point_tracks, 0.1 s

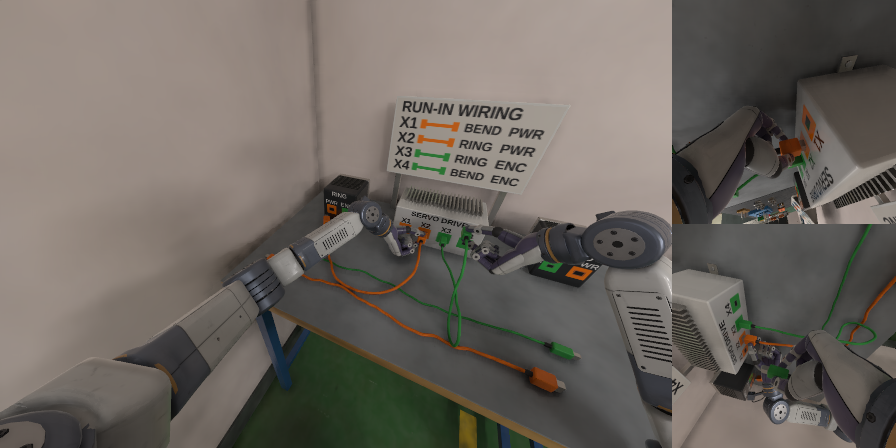R 301 28 506, -56 -40 73, 4 86 50, 5, tips 17 32 124, 16 59 126, 6 45 63, -10 43 56, -22 42 51. L 260 44 699, 99 -3 15, 6 -82 -57, 7, tips 13 -32 124, 15 -64 125, 7 -45 63, -10 -43 56, -22 -42 51. Base. Head 16 36. Camera 497, 0 -81 -59
0: (532.1, 263.5, 0.419)
1: (469.9, 230.6, 0.500)
2: (467.0, 239.9, 0.512)
3: (0.017, 0.032, 0.124)
4: (0.016, 0.059, 0.126)
5: (0.006, 0.045, 0.063)
6: (-0.010, 0.043, 0.056)
7: (-0.022, 0.042, 0.051)
10: (381.4, 238.6, 0.681)
11: (419.5, 233.6, 0.691)
12: (417.1, 240.4, 0.707)
13: (0.013, -0.032, 0.124)
14: (0.015, -0.064, 0.125)
15: (0.007, -0.045, 0.063)
16: (-0.010, -0.043, 0.056)
17: (-0.022, -0.042, 0.051)
base: (0.000, 0.000, 0.000)
head: (0.281, 0.629)

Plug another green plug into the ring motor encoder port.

0: (532.0, 263.5, 0.419)
1: (469.6, 231.6, 0.502)
2: (467.3, 239.0, 0.512)
3: (0.018, 0.051, 0.118)
4: (0.019, 0.040, 0.118)
6: (-0.010, 0.043, 0.055)
10: (381.9, 237.9, 0.682)
11: (419.5, 233.8, 0.694)
12: (417.8, 238.8, 0.706)
13: (0.019, -0.068, 0.107)
14: (0.022, -0.029, 0.107)
